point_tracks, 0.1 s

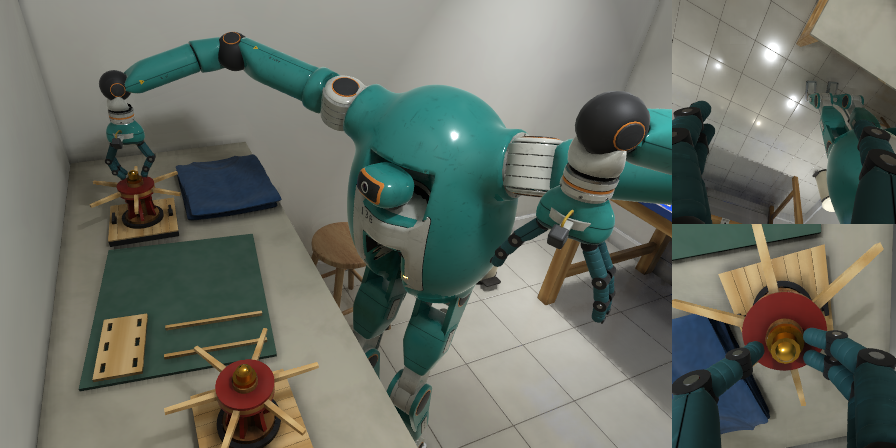R -545 -139 1254, -6 82 56, -99 3 -16, 36, tips 0 -27 145, 12 26 146, -12 26 146. L 298 81 655, -4 82 57, -74 -41 54, 126, tips 0 75 145, 12 -74 147, -12 -74 147. Base. Camera 792, 4 -82 -57
0: (123.8, 129.3, 1.186)
1: (143.3, 171.0, 1.258)
2: (121.4, 171.3, 1.249)
3: (0.000, -0.027, 0.145)
4: (0.012, 0.026, 0.146)
5: (-0.012, 0.026, 0.146)
10: (575.9, 208.9, 0.587)
11: (498.9, 257.2, 0.694)
12: (601.4, 306.8, 0.616)
13: (0.000, 0.075, 0.145)
14: (0.012, -0.074, 0.147)
15: (-0.012, -0.074, 0.147)
base: (0.000, 0.000, 0.000)

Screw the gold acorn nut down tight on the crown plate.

0: (123.8, 129.4, 1.186)
1: (143.2, 171.0, 1.258)
2: (121.4, 171.4, 1.249)
3: (0.000, -0.025, 0.145)
4: (0.012, 0.024, 0.146)
5: (-0.012, 0.024, 0.146)
